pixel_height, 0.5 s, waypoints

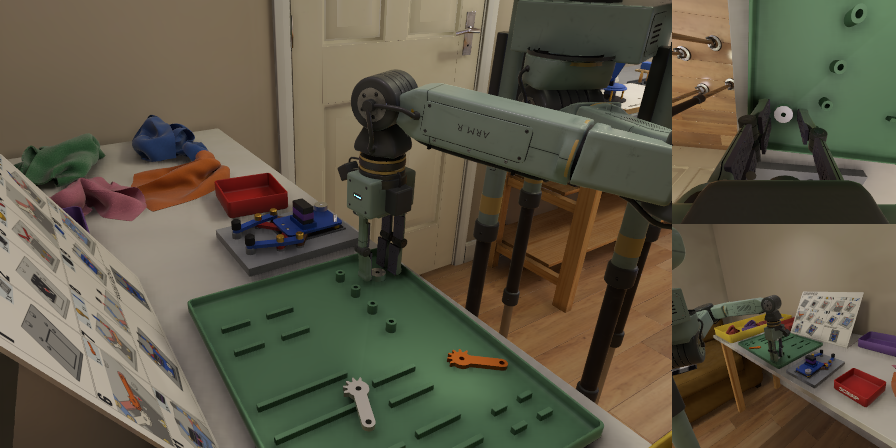R 65 403 667, 0 100 0, -79 0 -61, 35. Camera 436, 0 45 89, 100 -1 0

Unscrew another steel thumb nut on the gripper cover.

R366213097500568500503
